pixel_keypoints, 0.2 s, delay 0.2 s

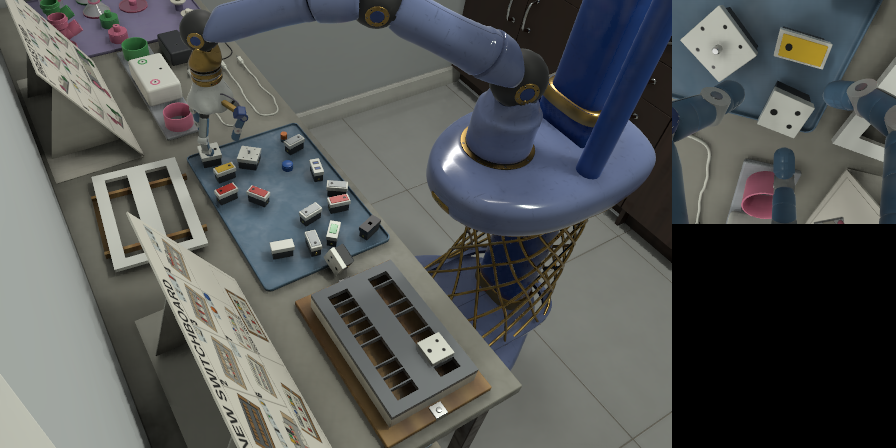R -255 -183 1282, -3 67 74, -95 21 -23, 63, tips 0 -39 147, 34 20 146, -34 20 147. Base. Camera 927, 5 -67 -74

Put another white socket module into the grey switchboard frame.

R368306527391369526357379525t500500500i500500500m500500500 B500500500
